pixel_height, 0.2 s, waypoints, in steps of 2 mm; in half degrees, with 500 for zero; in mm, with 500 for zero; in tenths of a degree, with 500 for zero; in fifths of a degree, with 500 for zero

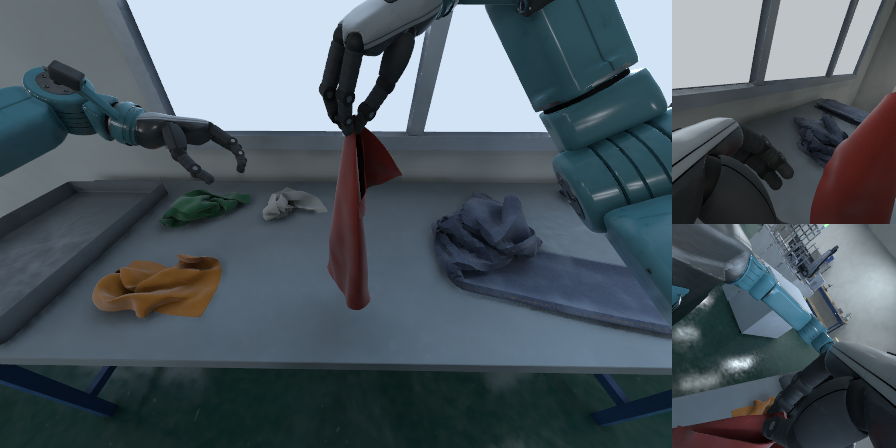R 20 83 293, -23 97 7, -85 -17 -49, 0, tips 18 42 123, 20 54 125, 3 51 124. L -192 175 355, 67 57 -47, -58 0 -82, 46, tips 15 -16 124, 21 -77 125, 4 -77 125. Base. Head 0 40. Camera 466, 0 64 77, 100 0 0

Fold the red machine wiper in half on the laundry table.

R351122192t501524488i499483492m501493496 L223168146500500500501t500500500i500501500m500501500 B500500500
